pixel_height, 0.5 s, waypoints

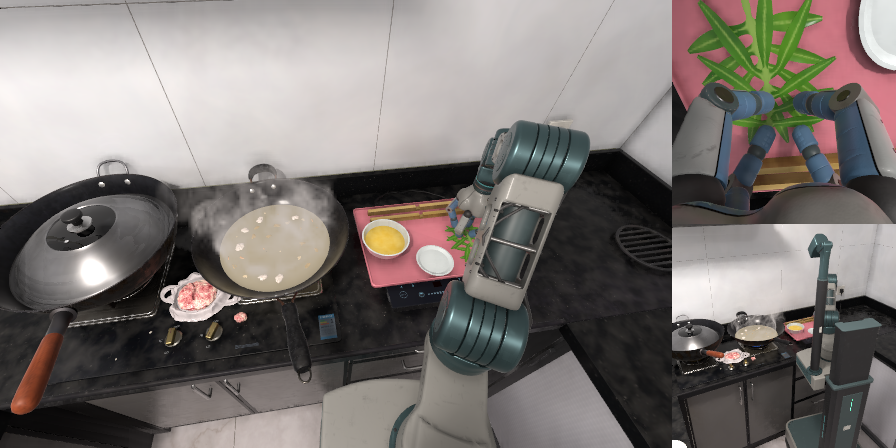R 386 678 582, 0 100 0, -74 0 68, 34, tips 0 -26 158, 26 0 158, 0 26 158, -27 0 158. Base. Head 2 49. Camera 756, 0 75 66, 100 0 0

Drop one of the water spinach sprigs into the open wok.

R466229064500474500499t500500500i501500500m500499500r500500500 B500500501 E501500
